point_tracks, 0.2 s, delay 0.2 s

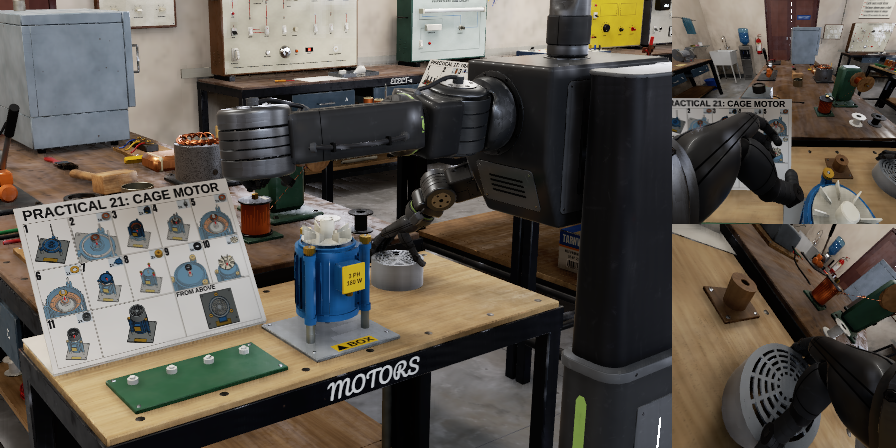R 130 86 1929, 1 96 27, -82 -15 55, 81, tips 12 -30 90, 18 99 98, 3 98 100, -11 96 99, -24 91 84. L -109 -71 1568, 38 59 71, 81 15 -56, 22, tips 14 -15 91, 13 -64 91, 5 -37 62, -9 -33 55, -18 -33 50. Base. Camera 1412, -1 -96 -27
0: (394.1, 209.4, 1.896)
1: (413.5, 265.8, 1.902)
2: (374.3, 257.9, 1.957)
3: (0.012, -0.030, 0.090)
4: (0.018, 0.099, 0.098)
5: (0.003, 0.098, 0.100)
6: (-0.011, 0.096, 0.099)
7: (-0.024, 0.091, 0.084)
10: (244.5, 139.3, 1.483)
11: (283.8, 185.0, 1.557)
12: (265.5, 182.0, 1.580)
13: (0.014, -0.015, 0.091)
14: (0.013, -0.064, 0.091)
15: (0.005, -0.037, 0.062)
16: (-0.009, -0.033, 0.055)
17: (-0.018, -0.033, 0.050)
base: (0.000, 0.000, 0.000)

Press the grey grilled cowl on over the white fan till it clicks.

0: (418.0, 214.0, 1.865)
1: (437.6, 271.3, 1.870)
2: (397.1, 263.2, 1.925)
3: (0.012, -0.027, 0.092)
4: (0.017, 0.096, 0.100)
5: (0.003, 0.096, 0.101)
6: (-0.010, 0.094, 0.100)
10: (275.4, 124.8, 1.500)
11: (313.3, 171.8, 1.570)
12: (295.5, 168.8, 1.595)
15: (0.005, -0.037, 0.061)
17: (-0.017, -0.033, 0.050)
